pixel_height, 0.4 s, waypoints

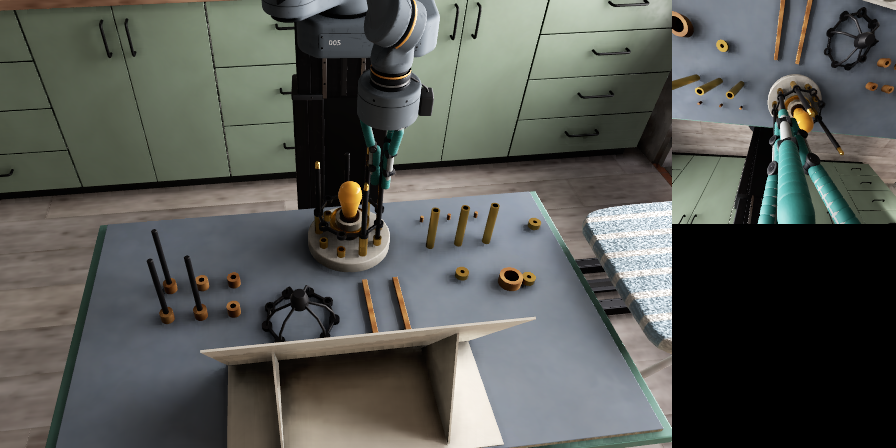R 88 661 816, 0 100 1, -51 1 -86, 9. Base. Camera 863, 0 69 72, 100 -1 0

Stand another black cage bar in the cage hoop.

R380187180500500500498
